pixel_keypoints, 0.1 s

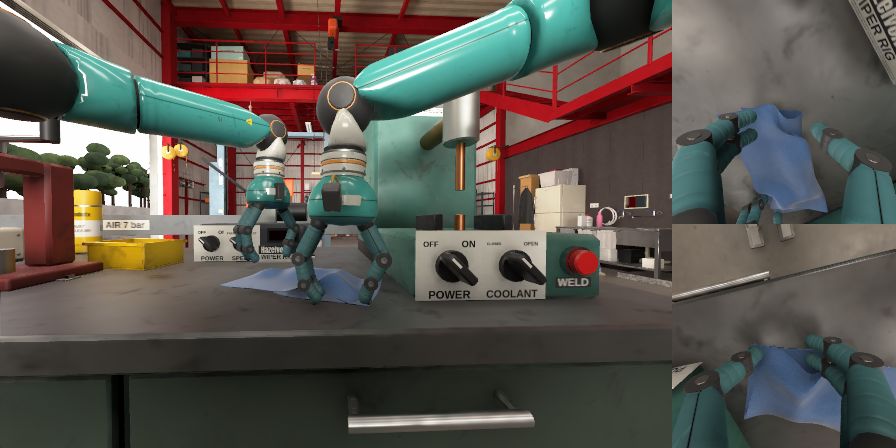R 6 87 298, -2 100 3, -99 -2 12, 46, tips 0 -32 146, 12 31 146, -12 31 147. L -132 55 452, 0 100 1, 68 -1 73, 60, tips 0 39 145, 12 -38 146, -12 -38 146. Camera 930, 0 -100 -2

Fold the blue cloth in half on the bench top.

R507464501531603499478598501t500500500i500501500m500500500 L436455503451542498420548513t500493499i500505500m500505500
